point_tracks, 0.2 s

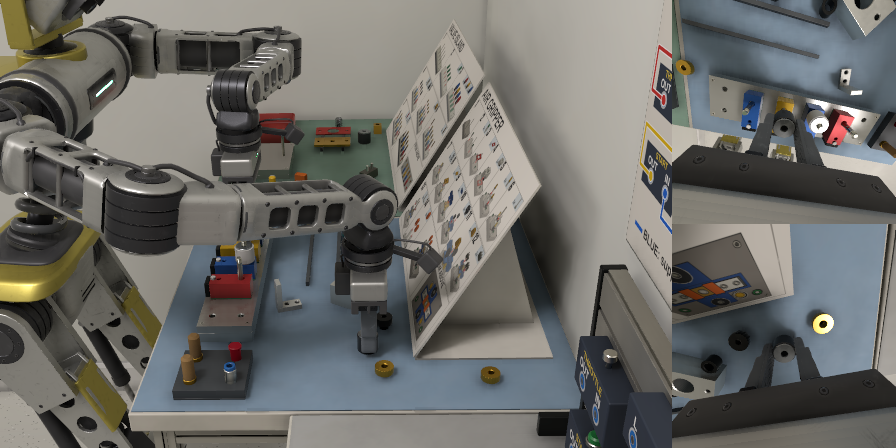R 46 157 1110, 2 89 46, -2 46 -89, 29. L -143 -13 1267, 3 89 46, -2 46 -89, 28. Base. Camera 676, -3 -89 -46
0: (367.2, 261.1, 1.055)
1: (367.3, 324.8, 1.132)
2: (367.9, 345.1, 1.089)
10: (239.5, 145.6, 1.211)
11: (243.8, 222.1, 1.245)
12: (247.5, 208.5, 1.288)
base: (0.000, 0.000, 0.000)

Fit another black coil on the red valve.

0: (367.3, 261.2, 1.055)
1: (367.5, 327.4, 1.126)
2: (368.0, 342.6, 1.094)
10: (240.2, 153.7, 1.218)
11: (244.9, 227.9, 1.257)
12: (247.7, 217.6, 1.289)
